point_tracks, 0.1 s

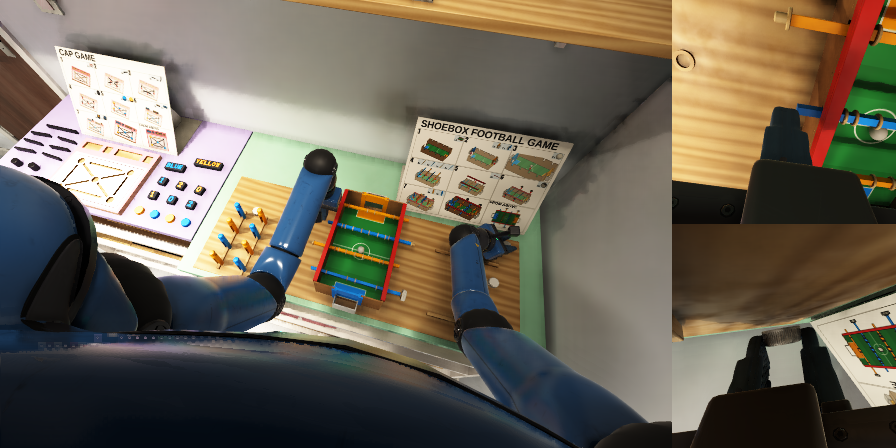R 526 61 925, 83 10 55, -20 -86 47, 29. L -36 -29 891, 0 48 88, 95 27 -14, 0. Base. Camera 876, 0 -48 -88
0: (484.5, 240.1, 0.859)
1: (510.1, 250.0, 0.914)
2: (502.7, 235.9, 0.936)
10: (321.3, 190.0, 0.786)
11: (326.0, 214.2, 0.890)
12: (319.6, 212.4, 0.893)
base: (0.000, 0.000, 0.000)

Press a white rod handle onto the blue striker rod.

0: (482.1, 234.5, 0.832)
1: (498.7, 246.5, 0.907)
2: (496.2, 240.5, 0.916)
10: (321.2, 193.3, 0.799)
11: (325.9, 216.7, 0.903)
12: (319.5, 215.0, 0.906)
